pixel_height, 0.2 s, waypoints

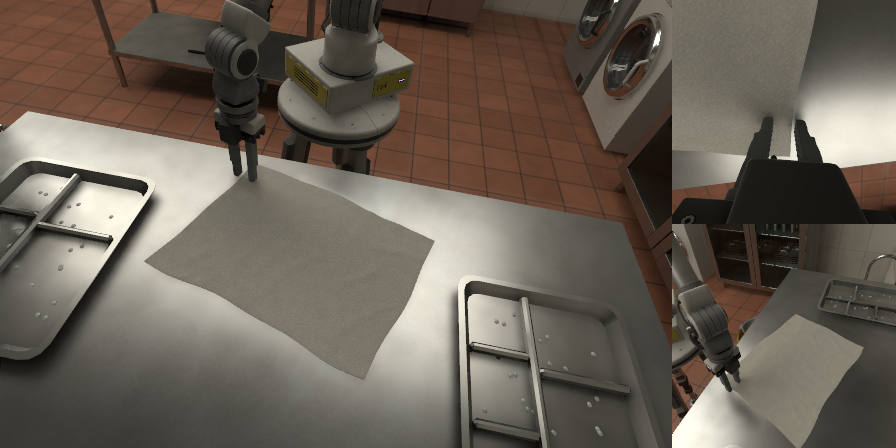R -131 560 603, 0 100 0, -91 0 42, 24. Camera 577, 7 76 65, 100 -9 0

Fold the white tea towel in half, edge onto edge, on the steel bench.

R245175008500500500492
